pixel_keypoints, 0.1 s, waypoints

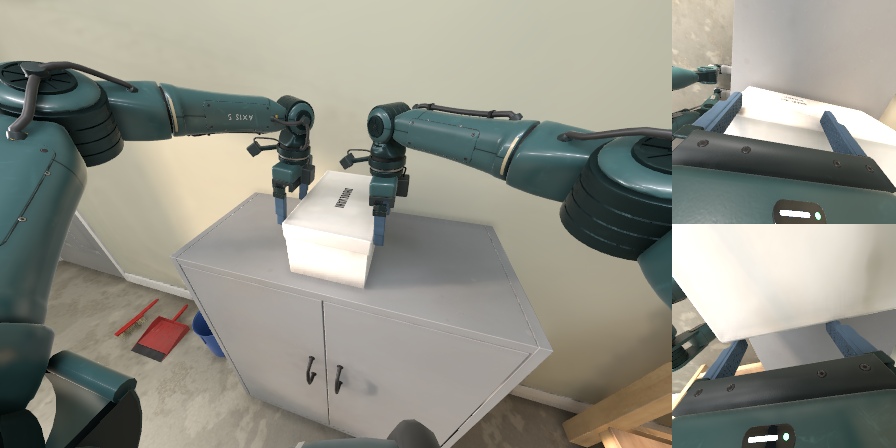R 104 -1 503, 6 83 56, 29 -55 78, 110. L -105 -43 554, -12 79 60, 28 -55 78, 110. Camera 424, 0 -83 -56

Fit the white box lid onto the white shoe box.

R543423504535525501543477503 L459408513470461502449497511
